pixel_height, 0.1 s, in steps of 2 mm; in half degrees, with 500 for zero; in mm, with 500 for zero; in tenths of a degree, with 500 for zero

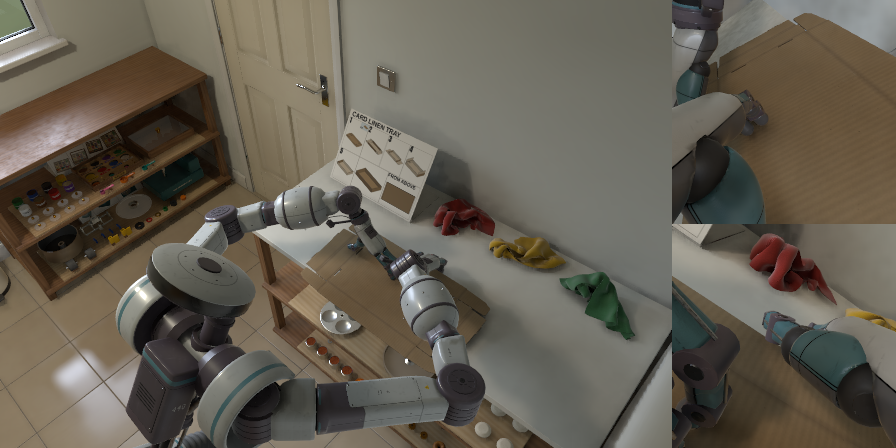R 218 1491 1192, 5 100 5, 69 -6 72, 0, tips 83 118 99, 33 100 129, 6 105 138. L 41 1470 1267, 0 100 1, -72 -1 70, 119, tips 22 45 130, 30 -160 131, 6 -160 132. Base. Camera 2293, -4 71 71, 100 6 0

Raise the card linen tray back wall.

R424282401t501500500i500500501 L371264408500500500500t500500500i500500500m500501500 B500500500
